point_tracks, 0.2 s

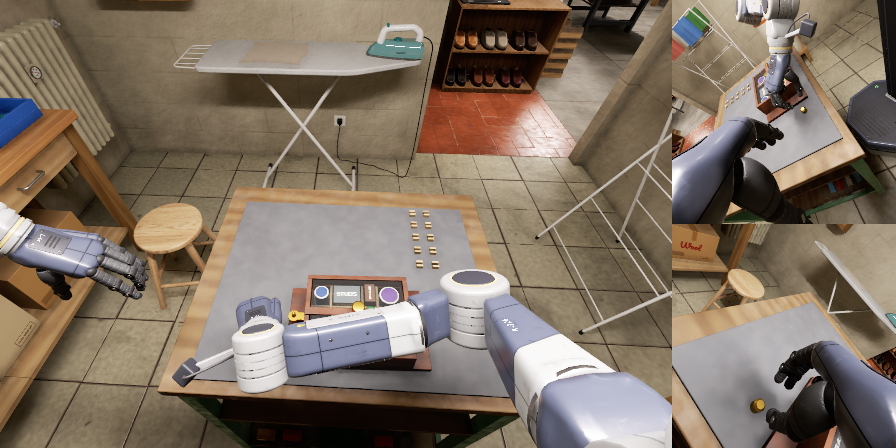R -151 218 632, -1 63 77, -36 -73 59, 31, tips 15 24 124, 24 69 125, 6 70 125, -10 40 66, -22 39 60. L -396 116 550, 0 67 74, -100 4 -4, 96, tips 15 12 123, 21 -106 124, 4 -106 125, -13 -107 122, -28 -104 102. Base. Camera 697, 0 -67 -74
0: (244.9, 308.9, 0.539)
1: (260.2, 348.2, 0.616)
2: (254.4, 323.6, 0.647)
3: (0.015, 0.024, 0.124)
4: (0.024, 0.069, 0.125)
5: (0.006, 0.070, 0.125)
6: (-0.010, 0.040, 0.066)
7: (-0.022, 0.039, 0.060)
10: (54.7, 247.9, 0.461)
11: (64.5, 293.4, 0.548)
12: (135.2, 289.8, 0.552)
13: (0.015, 0.012, 0.123)
14: (0.021, -0.106, 0.124)
15: (0.004, -0.106, 0.125)
16: (-0.013, -0.107, 0.122)
17: (-0.028, -0.104, 0.102)
base: (0.000, 0.000, 0.000)

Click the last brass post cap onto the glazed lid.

0: (245.1, 309.8, 0.541)
1: (260.2, 348.7, 0.619)
2: (254.5, 324.3, 0.648)
4: (0.025, 0.069, 0.125)
6: (-0.010, 0.040, 0.065)
7: (-0.021, 0.039, 0.060)
10: (54.6, 248.0, 0.461)
11: (64.5, 293.4, 0.548)
12: (135.1, 289.8, 0.552)
